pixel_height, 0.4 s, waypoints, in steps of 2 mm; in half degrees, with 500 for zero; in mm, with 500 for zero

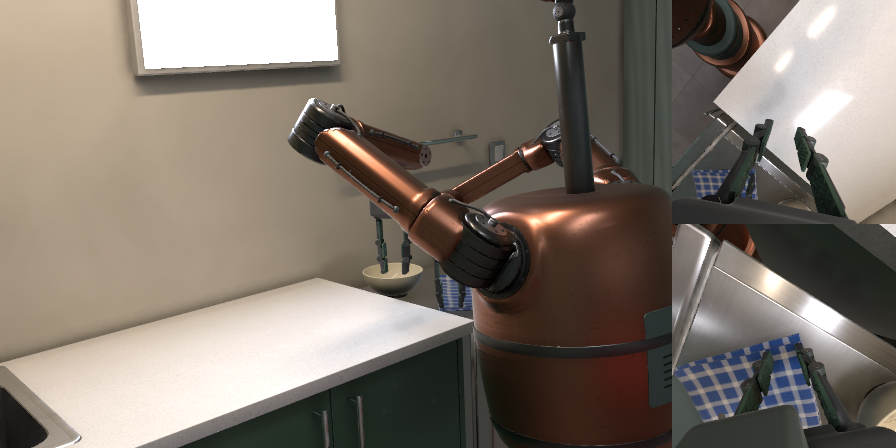R 279 618 1980, 0 100 0, -99 0 11, 40. L 113 447 1743, 0 100 0, -93 0 37, 40. Camera 1494, -1 19 98, 100 7 0

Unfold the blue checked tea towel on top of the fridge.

R451299437500500500480 L394263523
